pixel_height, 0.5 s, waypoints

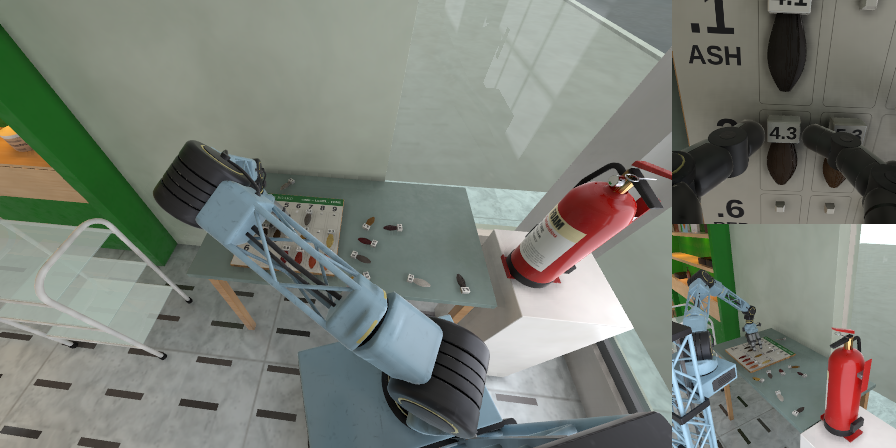R -292 870 699, 0 100 0, 99 0 -12, 30, tips 0 -28 175, 30 95 176, 0 25 178, -30 99 175. Camera 915, 0 78 62, 100 0 0

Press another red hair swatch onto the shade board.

R281220076500475500508t500497500i500526484m500503500r500522485
